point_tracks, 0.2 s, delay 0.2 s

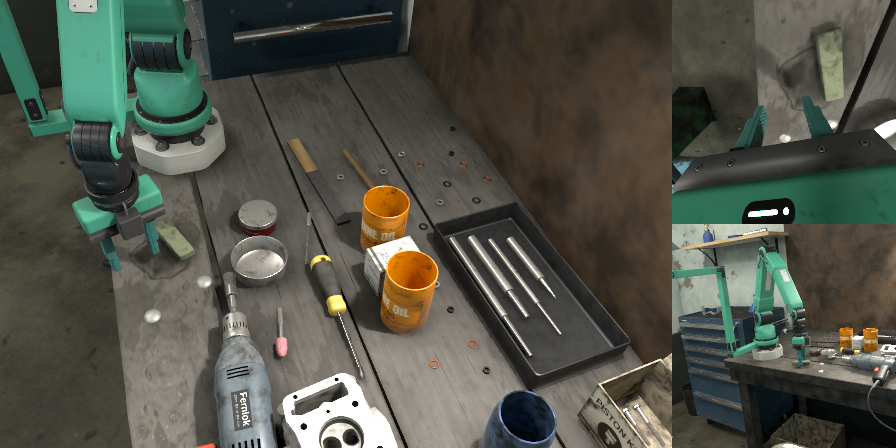R -308 44 945, -3 69 73, 81 -40 42, 50. Camera 771, 3 -69 -72
0: (115.2, 195.5, 0.858)
1: (110.9, 262.0, 0.931)
2: (154.5, 242.6, 0.960)

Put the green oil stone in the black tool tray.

0: (156.2, 176.9, 0.914)
1: (150.0, 241.3, 0.986)
2: (188.6, 221.5, 1.018)
